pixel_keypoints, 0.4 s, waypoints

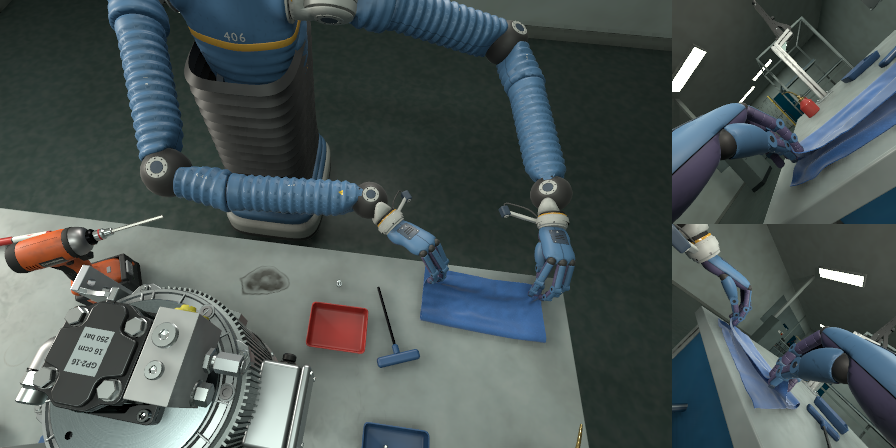R 238 116 846, 47 79 39, 49 14 -86, 0, tips 14 37 144, 20 47 143, 6 47 144, -10 42 137. L 465 157 828, -10 94 33, 9 -32 94, 0, tips 13 -40 143, 27 -41 142, 5 -49 144, -11 -42 137. Camera 837, 1 -47 -88

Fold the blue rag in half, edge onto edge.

R580511513596568511602571511t504530494i499483491m499488494r500501500 L712527513696595511699601511t505471494i492513492m500513494
